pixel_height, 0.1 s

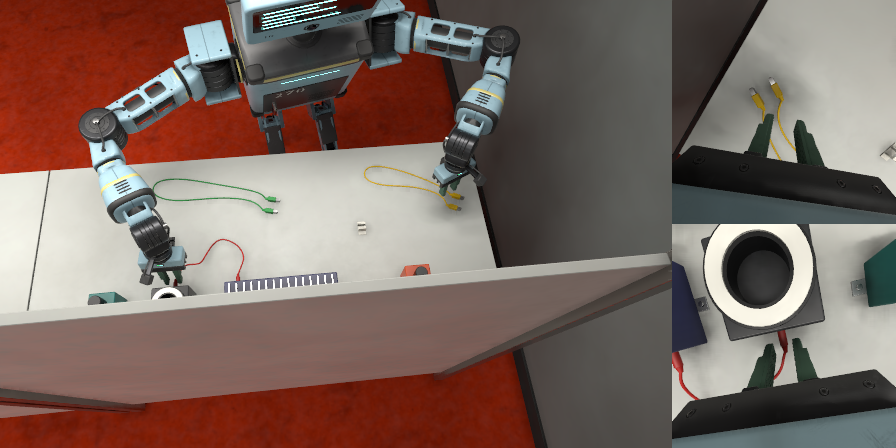R -421 1278 379, 3 96 -26, -99 1 -10, 25. L 369 1251 659, 6 99 -10, -87 0 -50, 29. Base. Camera 1341, 2 92 40, 100 -3 0

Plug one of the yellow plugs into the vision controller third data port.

R170272084501498500500 L455194080505467504500 B500500500
